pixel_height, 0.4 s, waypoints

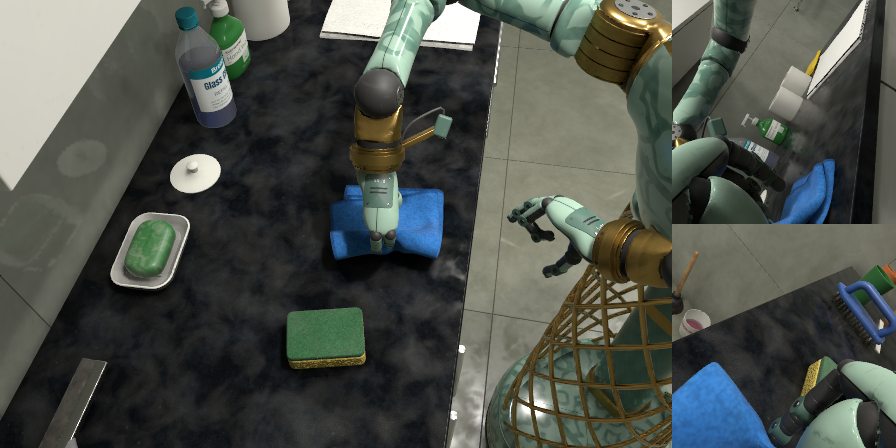R 15 676 462, 1 100 9, -13 9 -99, 2, tips 14 24 104, 17 40 105, 5 37 55. L 189 632 422, -39 90 20, 46 38 -80, 43, tips 13 -1 104, 13 -77 105, 6 -37 62. Camera 724, -6 81 59, 100 7 0

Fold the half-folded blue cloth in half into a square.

R385239053500500500498t500510497i500489495m500500497 L531242092500500500499t500500500i501499500m500500500
